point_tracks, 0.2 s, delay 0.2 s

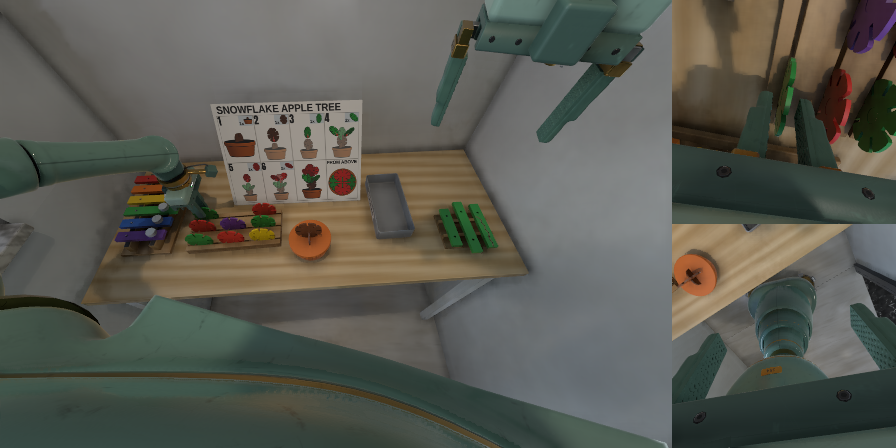R 181 -119 274, 0 54 84, 97 21 -13, 110. L -396 -42 701, 0 54 84, 9 84 -54, 22. Base. Camera 638, 0 -54 -84
0: (583.3, -29.6, 0.173)
1: (433.9, 111.2, 0.283)
2: (553.0, 128.3, 0.265)
10: (178.0, 180.8, 0.600)
11: (199.2, 214.5, 0.690)
12: (202.2, 203.2, 0.712)
base: (0.000, 0.000, 0.000)

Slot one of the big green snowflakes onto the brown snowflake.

0: (583.8, -28.9, 0.173)
1: (434.2, 111.5, 0.283)
2: (553.3, 128.7, 0.265)
10: (179.3, 183.1, 0.606)
11: (200.9, 213.3, 0.701)
12: (202.3, 207.8, 0.712)
